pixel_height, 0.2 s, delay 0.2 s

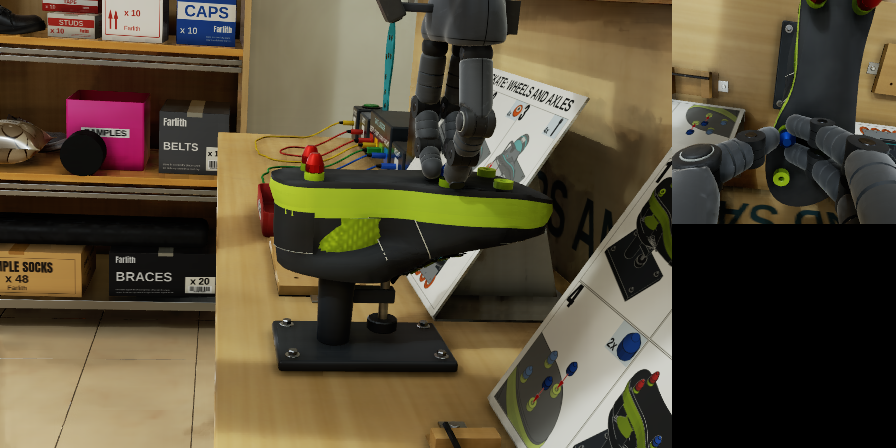R 121 150 817, 0 100 0, -19 0 98, 4, tips 0 -16 176, 15 11 177, -15 11 177. Base. Camera 359, 2 26 97, 100 -7 0

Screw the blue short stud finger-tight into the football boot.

R448161209500582500496t500506498i500497499m500497499 B500500500
